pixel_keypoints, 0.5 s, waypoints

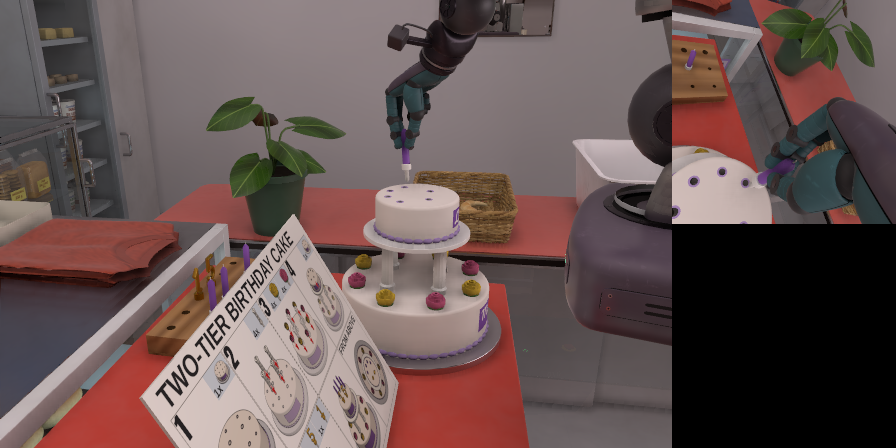R 115 -139 986, 3 94 34, -54 -28 80, 1, tips 15 38 124, 24 53 126, 5 55 125, -10 43 56, -22 42 51. Base. Camera 539, -2 -94 -35

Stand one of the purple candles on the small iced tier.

R576273498572384504566381500t501513495i497491496m500494497r500500500l500500500
